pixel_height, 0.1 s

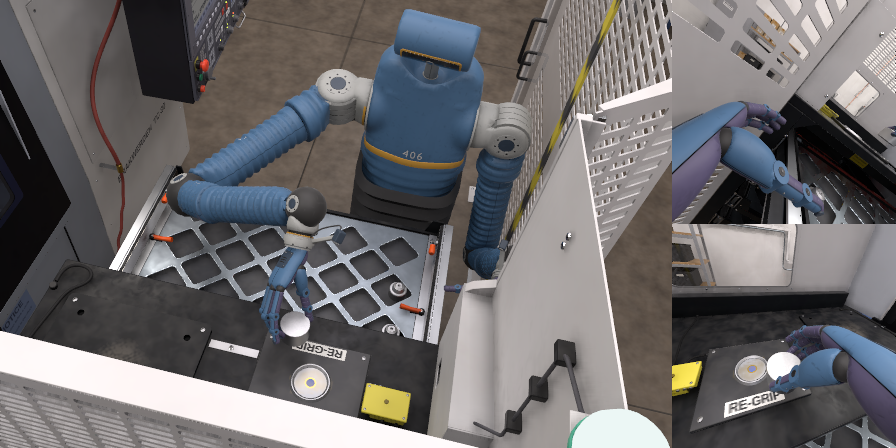R 17 1168 682, 37 79 -49, -77 -4 -64, 68, tips 6 32 147, 24 126 137, 7 103 142, -11 100 137. L 401 1343 822, -95 10 -30, -30 5 95, 116, tips 15 27 139, 23 -111 142, 6 -111 142, -11 -111 137. Camera 1460, 5 78 63, 100 -7 0

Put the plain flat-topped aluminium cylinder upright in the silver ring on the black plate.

R307332282499511501485t504534492i500500500m500484500r502483500 L458309117500500500500
